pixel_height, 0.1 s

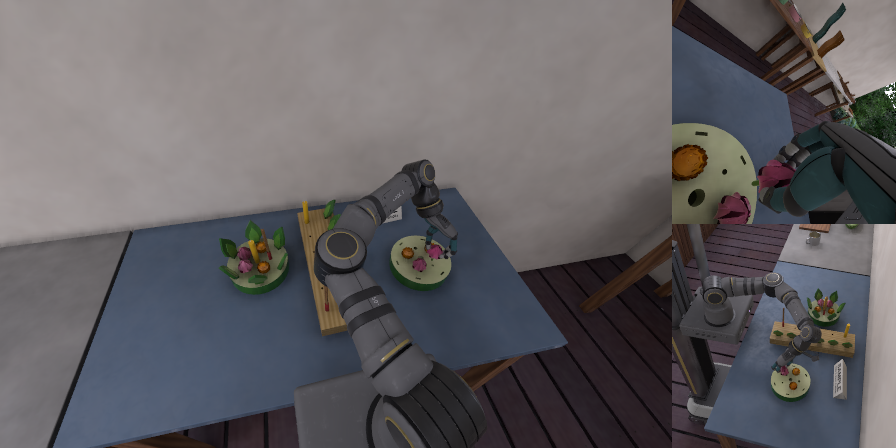R 269 613 471, -11 98 -16, 82 0 -58, 25, tips 13 19 105, 19 57 105, 3 58 105. Base. Camera 742, 0 74 68, 100 0 0

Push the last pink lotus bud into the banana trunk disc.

R438252098501503499485t501512498i499493498m501496499 B500500500
